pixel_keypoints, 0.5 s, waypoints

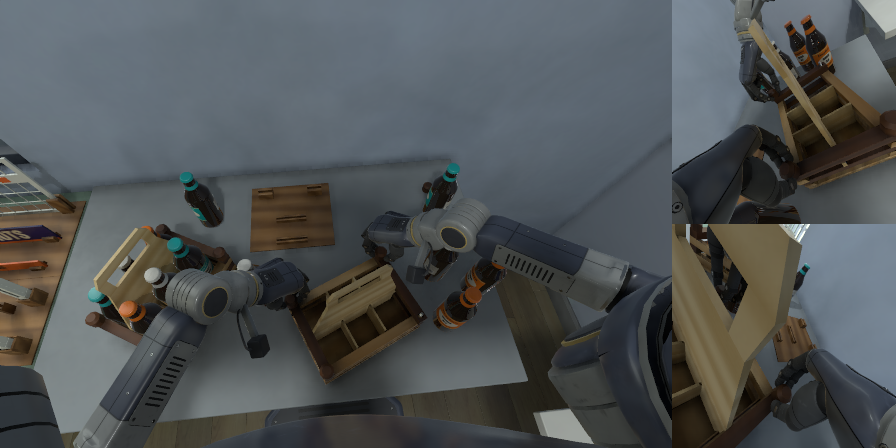R 100 65 728, 0 51 86, -85 -46 27, 19, tips 16 30 124, 24 62 125, 6 66 125, -10 43 56, -22 42 51. L -93 155 674, 0 50 87, -79 53 -30, 19, tips 15 -29 125, 25 -63 126, 5 -63 125, -10 -43 56, -22 -42 51. Base. Head -6 60. Camera 773, 0 -50 -87

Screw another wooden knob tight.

R551502500555551497533533503t500491500i500511500m500509500r500499504l500499503 L445580497449616501459605495t502485496i497513496m500506498r500501500l501501501 B500500500 E500500
